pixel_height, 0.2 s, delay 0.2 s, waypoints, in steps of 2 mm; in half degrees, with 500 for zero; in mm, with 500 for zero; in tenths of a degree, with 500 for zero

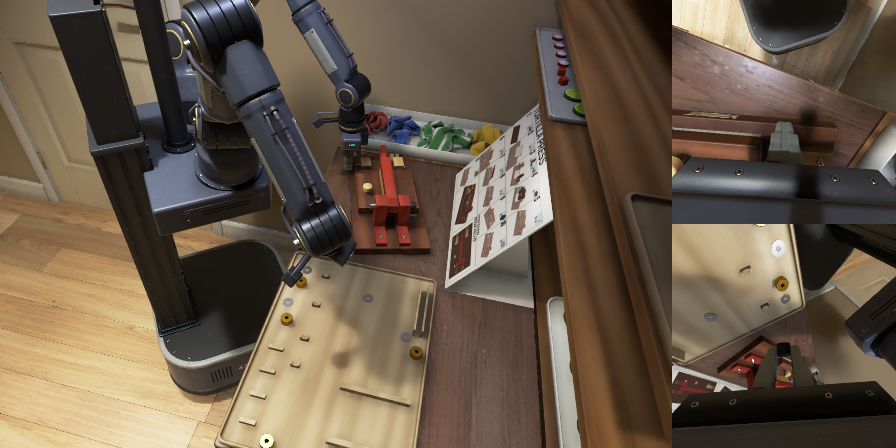R -2 687 644, 0 79 61, -86 -31 41, 17. L 61 791 1036, 0 100 0, -4 0 100, 0. Base. Camera 1601, 2 70 71, 100 -3 0

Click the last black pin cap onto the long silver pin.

R353209456477521532483 L347165405501499500501 B500500500
